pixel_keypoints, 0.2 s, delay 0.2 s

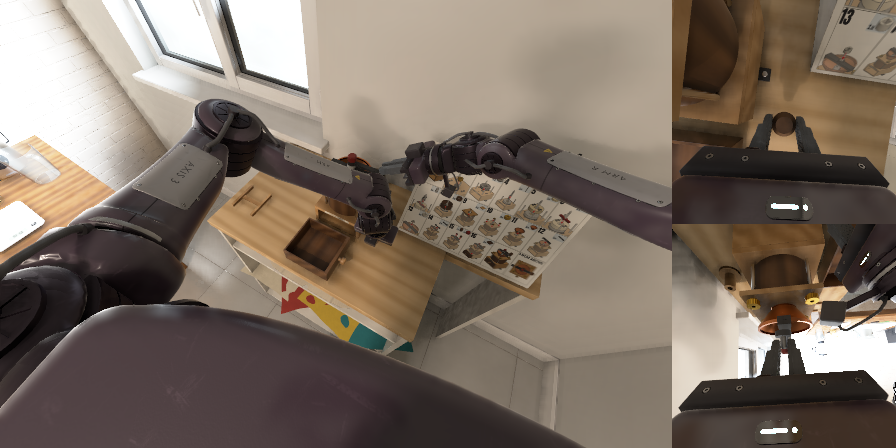R 132 -148 647, -71 -3 70, -50 72 -48, 10. L 126 38 760, 17 24 96, 89 38 -26, 32. Base. Head 20 56. Camera 714, 0 -56 -83

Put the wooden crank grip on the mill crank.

R592405500551411500546421500 L532490390541510408528502406 B500500500 E500500
